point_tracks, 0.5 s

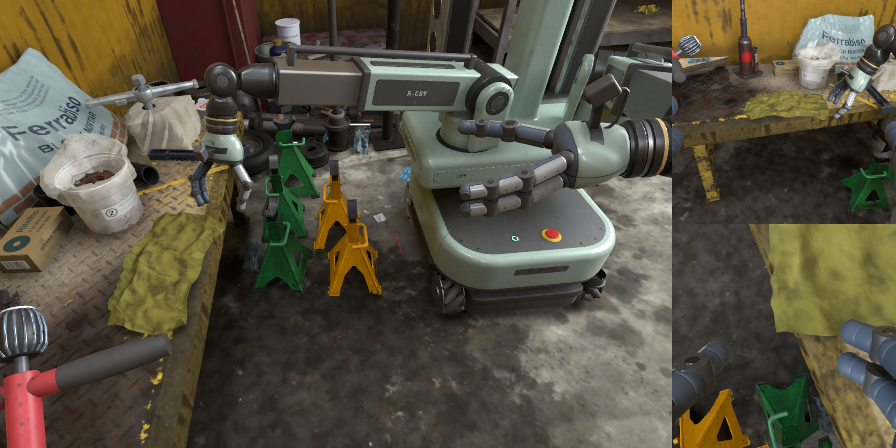R -243 -48 851, -10 92 38, -96 -19 19, 70, tips 0 -44 146, 12 43 146, -12 43 147. L 157 -74 460, -96 2 29, 20 -67 71, 126, tips 0 75 145, 12 -74 147, -12 -74 147. Camera 1024, -4 -73 -68
0: (220.7, 144.4, 0.806)
1: (240.2, 204.3, 0.843)
2: (201.8, 196.8, 0.860)
3: (0.000, -0.044, 0.146)
4: (0.012, 0.043, 0.146)
5: (-0.012, 0.043, 0.147)
10: (590.7, 150.9, 0.425)
11: (469.1, 127.0, 0.512)
12: (474.3, 198.7, 0.408)
13: (0.000, 0.075, 0.145)
14: (0.012, -0.074, 0.147)
15: (-0.012, -0.074, 0.147)

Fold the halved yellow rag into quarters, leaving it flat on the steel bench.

0: (218.9, 137.1, 0.793)
1: (239.0, 198.2, 0.830)
2: (199.8, 190.7, 0.847)
3: (0.000, -0.045, 0.145)
4: (0.012, 0.044, 0.146)
10: (590.7, 151.2, 0.425)
11: (469.1, 127.3, 0.512)
12: (474.3, 199.0, 0.408)
